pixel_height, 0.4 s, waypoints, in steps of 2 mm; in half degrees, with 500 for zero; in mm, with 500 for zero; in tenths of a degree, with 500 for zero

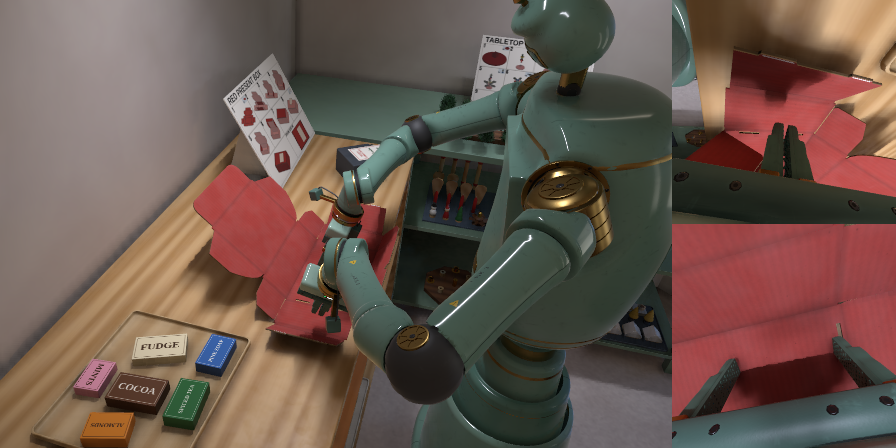R 21 780 1011, -28 96 8, 27 0 96, 109. L 6 738 784, -20 89 40, -95 -28 16, 4. Base. Camera 1597, 3 56 83, 100 -5 0

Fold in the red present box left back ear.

R327257404501497498501 L268310427519509473503 B500500500
